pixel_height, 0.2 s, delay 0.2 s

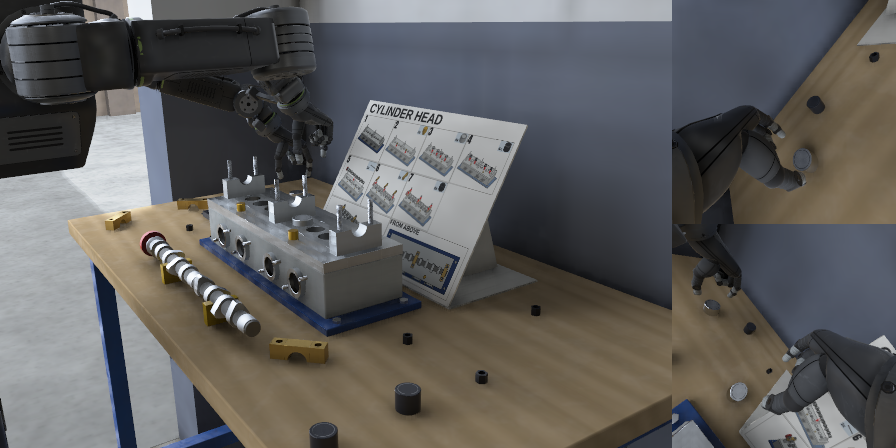R -59 282 1378, 0 100 0, 69 0 72, 36, tips 13 6 104, 13 72 105, 6 36 62, -9 33 55, -18 33 49. L -111 368 1592, 0 100 0, -96 0 -29, 36, tips 12 -6 104, 13 -72 105, 5 -36 62, -8 -34 55, -18 -33 50. Base. Camera 442, -1 30 95, 100 3 0

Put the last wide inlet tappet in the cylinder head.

R311170125500500500501t500500500i500500500m500500499r500500500l500500500 L294172073500500500499t500500500i500500500m500499499l499500500 B500500500
